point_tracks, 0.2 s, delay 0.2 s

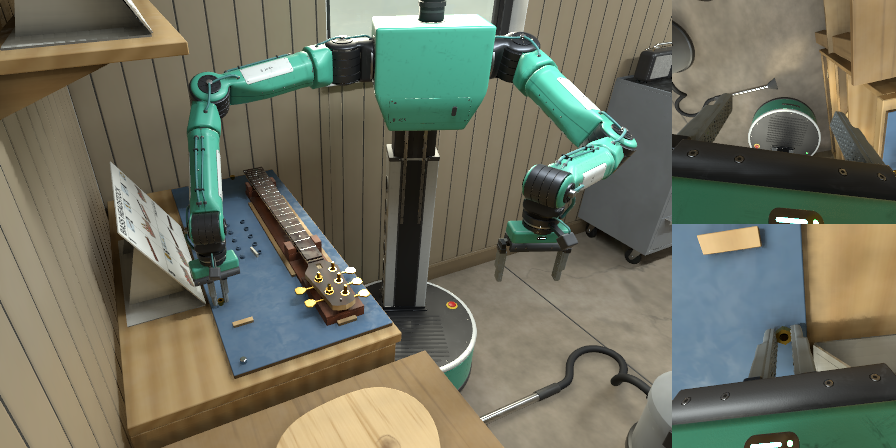R -293 188 1233, 2 85 52, -89 25 -38, 16. L 404 106 1028, 2 85 53, -100 2 1, 110. Base. Camera 833, -2 -85 -52
0: (212.0, 258.7, 1.170)
1: (226.1, 295.1, 1.240)
2: (212.0, 299.6, 1.226)
10: (537.8, 224.9, 0.965)
11: (495.5, 273.6, 1.029)
12: (557.5, 272.7, 1.027)
base: (0.000, 0.000, 0.000)

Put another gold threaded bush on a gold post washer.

0: (209.6, 247.0, 1.152)
1: (220.9, 285.6, 1.218)
2: (212.8, 288.1, 1.211)
10: (537.7, 224.6, 0.965)
11: (495.4, 273.4, 1.029)
12: (557.4, 272.5, 1.027)
